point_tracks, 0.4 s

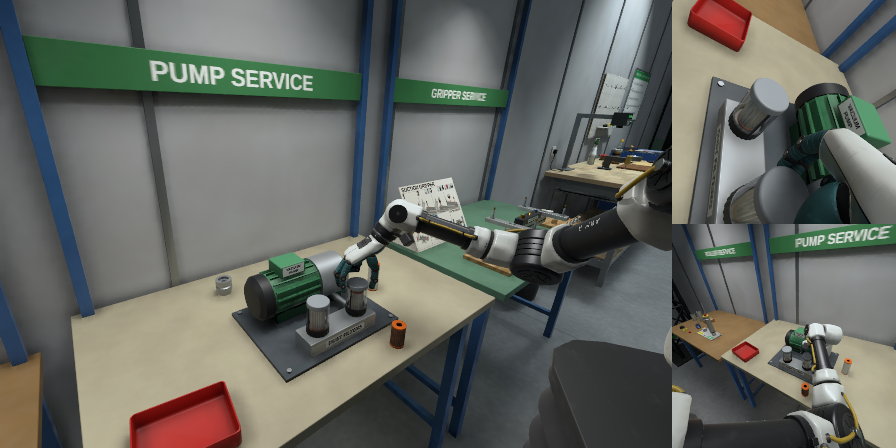R 59 165 874, -4 93 36, -98 3 -18, 63, tips 15 8 124, 23 86 125, 7 86 125, -10 40 66, -22 39 59. Base. Camera 593, 4 -94 -35
0: (359.6, 243.8, 0.831)
1: (371.6, 283.4, 0.882)
2: (341.7, 285.5, 0.867)
3: (0.015, 0.008, 0.124)
4: (0.023, 0.086, 0.125)
5: (0.007, 0.086, 0.125)
6: (-0.010, 0.040, 0.066)
7: (-0.022, 0.039, 0.059)
base: (0.000, 0.000, 0.000)

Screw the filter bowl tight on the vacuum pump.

0: (359.2, 243.2, 0.833)
1: (364.7, 278.0, 0.906)
2: (347.0, 290.1, 0.846)
5: (0.007, 0.085, 0.125)
7: (-0.021, 0.039, 0.059)
